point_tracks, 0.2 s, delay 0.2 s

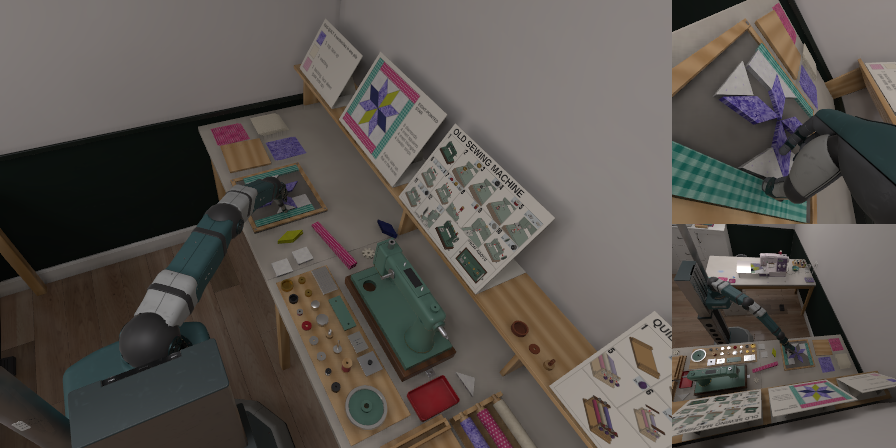R -197 -75 1660, 23 62 75, -11 -75 65, 23, tips 15 21 124, 15 74 126, 7 43 73. Base. Camera 1247, 7 -66 -75
0: (273.6, 182.2, 1.570)
1: (284.3, 207.6, 1.646)
2: (283.9, 199.6, 1.674)
3: (0.015, 0.021, 0.124)
4: (0.015, 0.074, 0.126)
5: (0.007, 0.043, 0.073)
base: (0.000, 0.000, 0.000)

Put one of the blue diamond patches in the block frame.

0: (273.8, 180.4, 1.567)
1: (282.3, 205.9, 1.646)
2: (282.8, 199.0, 1.669)
3: (0.015, 0.025, 0.124)
4: (0.015, 0.067, 0.125)
base: (0.000, 0.000, -0.001)
